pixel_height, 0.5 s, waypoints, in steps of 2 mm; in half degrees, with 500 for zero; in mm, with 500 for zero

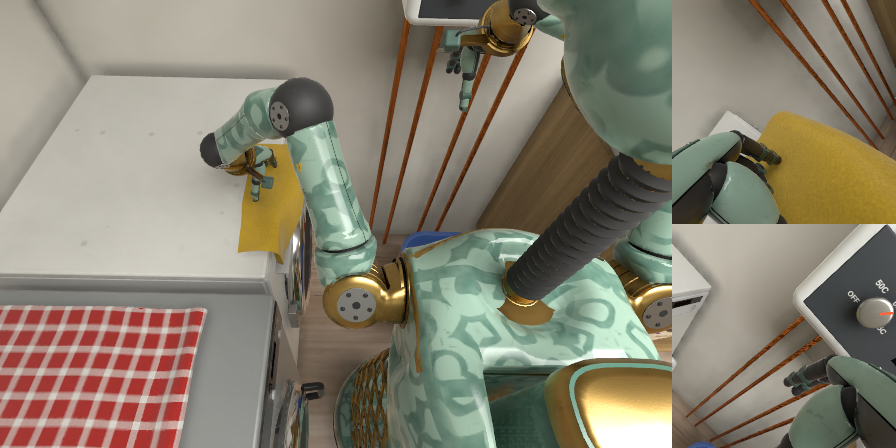R 205 347 507, 0 100 0, 1 0 100, 81, tips 13 -10 103, 18 89 104, 3 90 105. L -140 578 498, 0 100 0, -28 0 -96, 59, tips 11 9 103, 14 -89 104, 5 -36 62. Camera 1439, 2 83 56, 100 -2 0

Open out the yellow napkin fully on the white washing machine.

R457084546 L265180429500500500497t502497501i499502500m500500500
